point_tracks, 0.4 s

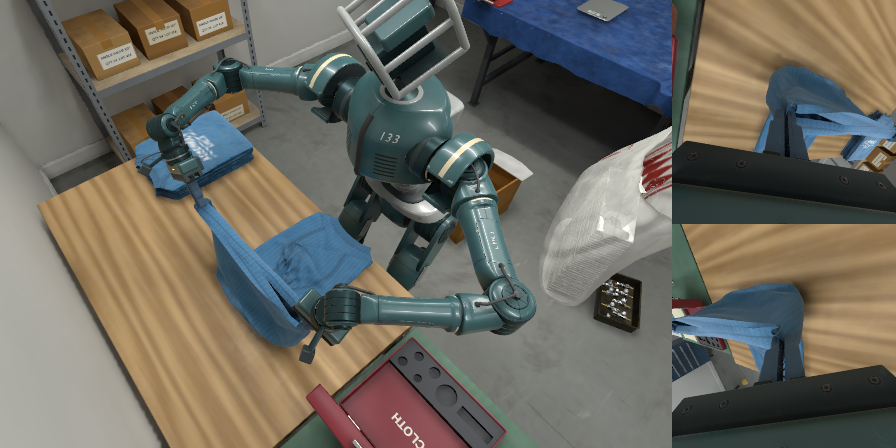R -359 -57 1123, 31 86 40, -60 -15 79, 4. L -62 215 918, -35 33 88, -71 -71 -2, 2. Base. Camera 1871, 0 -60 -80
0: (178.8, 159.7, 1.075)
1: (201.3, 201.9, 1.113)
2: (198.1, 200.9, 1.132)
10: (324.7, 314.4, 0.812)
11: (302.9, 318.4, 0.918)
12: (310.2, 325.6, 0.918)
base: (0.000, 0.000, 0.000)

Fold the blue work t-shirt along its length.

0: (183.4, 160.8, 1.086)
1: (206.4, 202.1, 1.125)
2: (203.0, 201.0, 1.145)
10: (329.6, 312.8, 0.824)
11: (308.2, 317.1, 0.930)
12: (314.7, 323.6, 0.930)
